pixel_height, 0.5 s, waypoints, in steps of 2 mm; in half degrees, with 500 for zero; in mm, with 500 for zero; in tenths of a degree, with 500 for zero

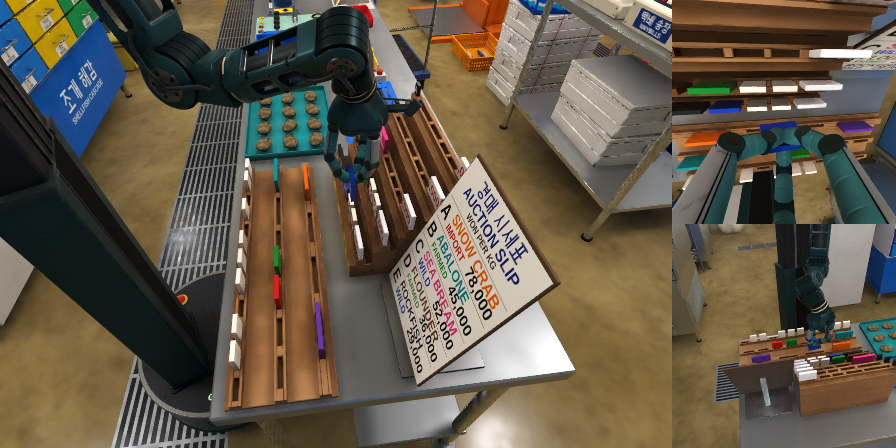R 23 427 496, -3 99 -15, -39 -15 -91, 3, tips 0 -7 150, 6 3 151, -13 8 153. Base. Camera 1411, -2 75 66, 100 3 0

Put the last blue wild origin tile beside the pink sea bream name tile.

R385139496504500501506t500514492i479488483m525485483 B500500500
